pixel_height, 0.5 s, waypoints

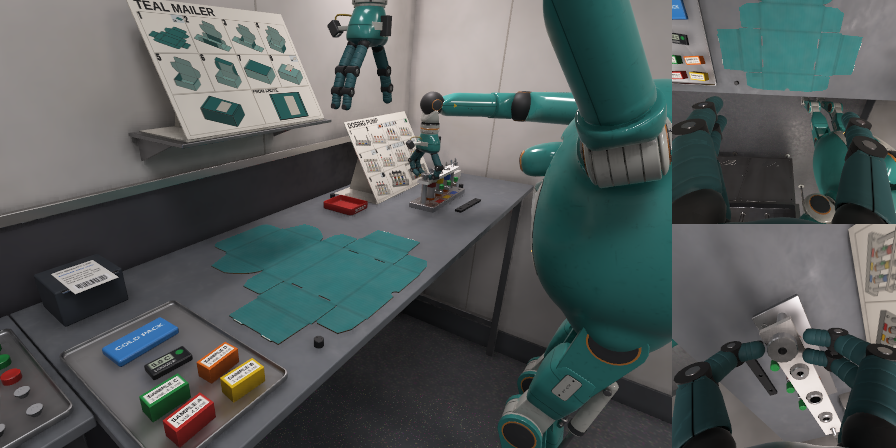R 294 356 1265, 0 100 2, -48 -2 88, 37, tips 0 -28 129, 12 26 131, -12 26 131. L 55 64 760, -1 100 0, 62 1 78, 126, tips 0 75 145, 12 -74 147, -12 -74 147. Base. Camera 461, 0 38 92, 100 0 0

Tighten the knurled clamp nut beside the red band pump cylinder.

R424177105500388498492t500505500i500495500m500495500 L365097398500500500500 B501500500
